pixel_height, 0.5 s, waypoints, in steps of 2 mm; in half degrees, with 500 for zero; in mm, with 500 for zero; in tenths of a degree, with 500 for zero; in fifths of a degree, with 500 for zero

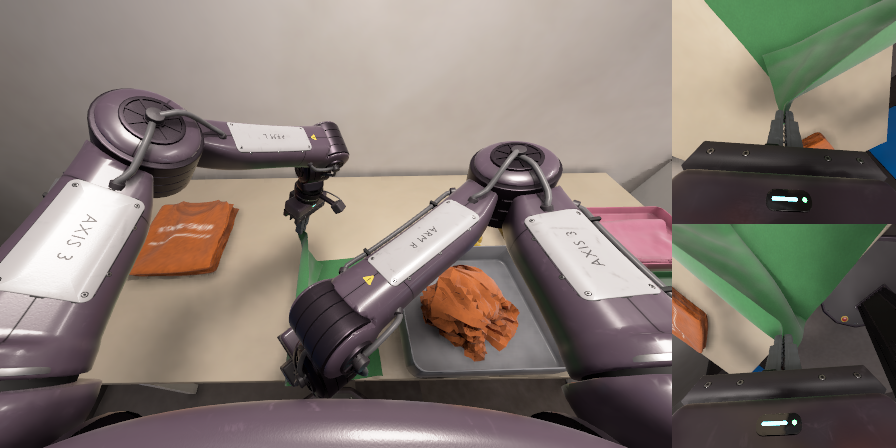R -83 530 103, -34 92 19, 59 37 -72, 2. L -107 531 425, -25 97 -7, -57 -21 -80, 2. Base. Head 0 50. Camera 722, -1 77 64, 100 1 0

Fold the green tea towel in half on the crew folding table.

R294355096500500499498 L298227096500500500498 B500500501
